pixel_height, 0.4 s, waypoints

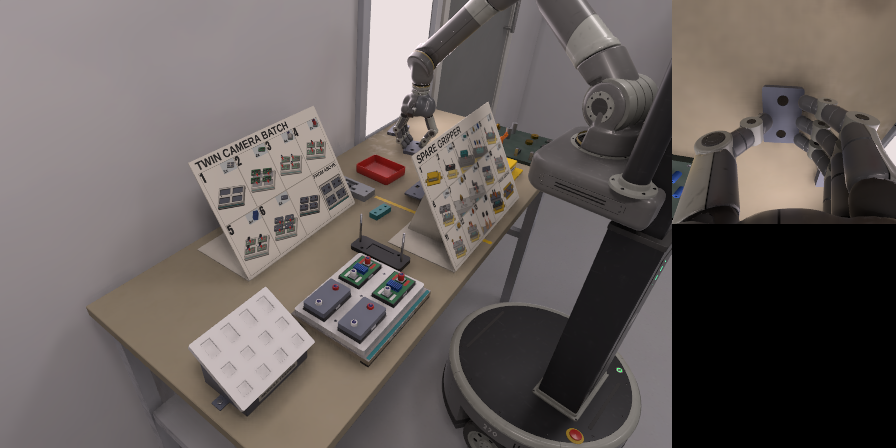R 277 705 1470, 0 100 0, -89 0 46, 31, tips 0 -28 176, 30 27 178, 0 27 178, -30 26 178. Base. Camera 739, 0 59 81, 100 0 0

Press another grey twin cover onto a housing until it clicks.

R414134055500500500485t500508497i500497499m500496499r500496499 B500500500
